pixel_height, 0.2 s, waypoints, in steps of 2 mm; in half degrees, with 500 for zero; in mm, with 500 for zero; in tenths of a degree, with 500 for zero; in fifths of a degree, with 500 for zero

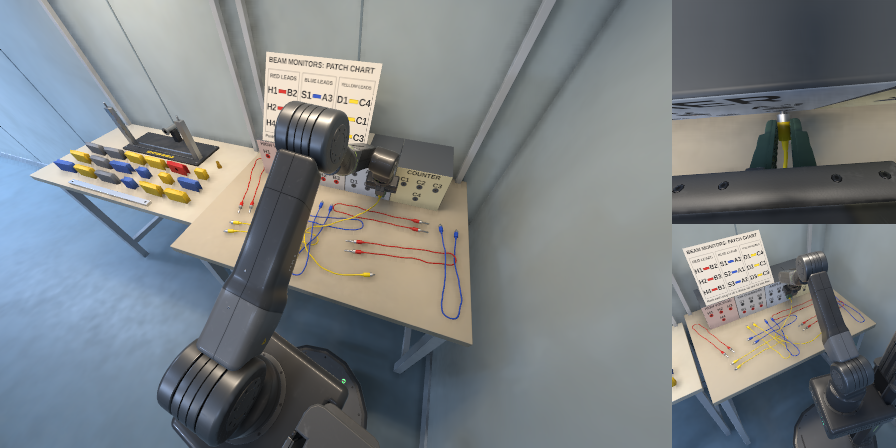R 176 631 687, 12 92 38, 95 0 -31, 13. Base. Head -57 50. Camera 1531, 0 77 64, 100 0 0

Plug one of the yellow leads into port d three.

R380191450501500499487 B500500500
